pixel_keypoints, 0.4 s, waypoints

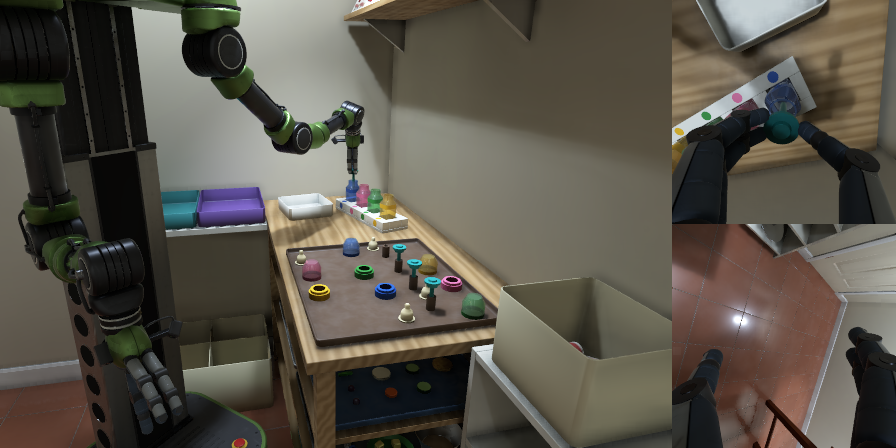R -269 288 683, 46 86 -24, 50 -47 -73, 126, tips 0 -75 146, 12 74 147, -12 74 147. L 69 -221 1828, 2 95 31, 11 -31 94, 30, tips 0 23 146, 12 -23 146, -12 -25 147. Base. Camera 1350, 0 -95 -32

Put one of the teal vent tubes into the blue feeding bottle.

R292676500i500500500m500500500 L516376502517420498516422506t500489497i500507498m500511498 B500500500
